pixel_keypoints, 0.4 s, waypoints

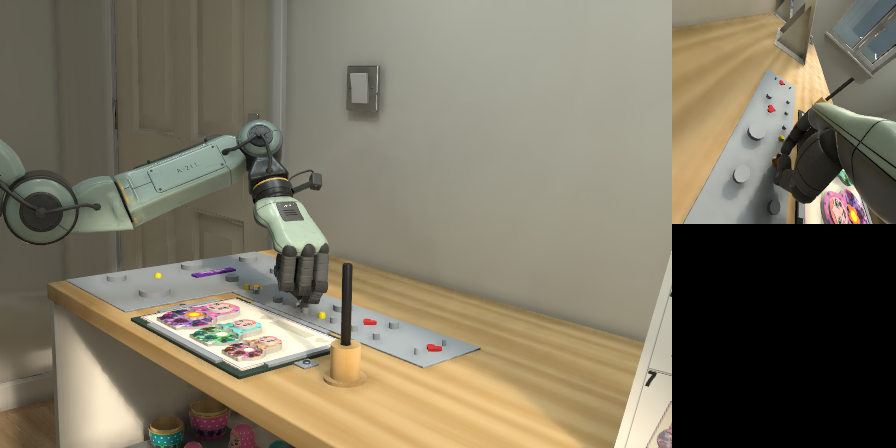R -52 122 1137, -3 98 17, 48 17 -86, 0, tips 22 45 128, 25 64 130, 8 53 78, -13 51 69. Camera 1140, 3 -98 -18

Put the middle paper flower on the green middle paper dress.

R467500499t501502499i501497498m500500501r500499500
